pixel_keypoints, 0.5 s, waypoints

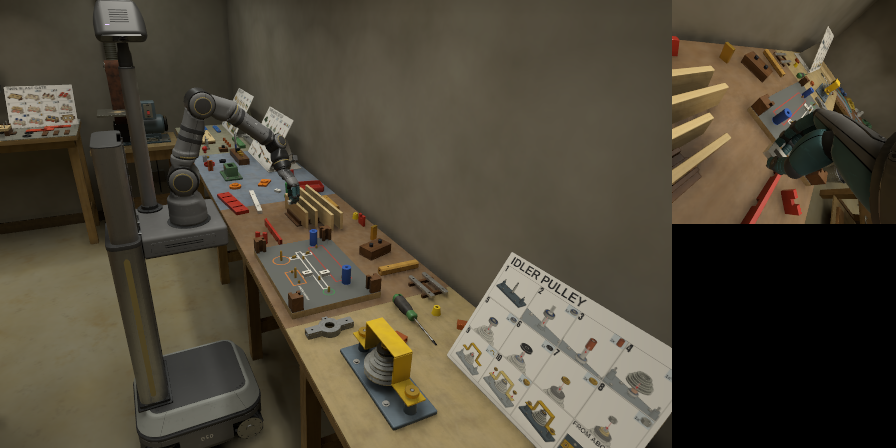R -162 -90 1676, -3 91 42, 54 37 -75, 14, tips 13 25 105, 18 53 105, 3 51 106. Base. Camera 765, 2 -91 -42

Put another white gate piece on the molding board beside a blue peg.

R469449404467496404469500409t500507498i500496499m500497499 B500500500
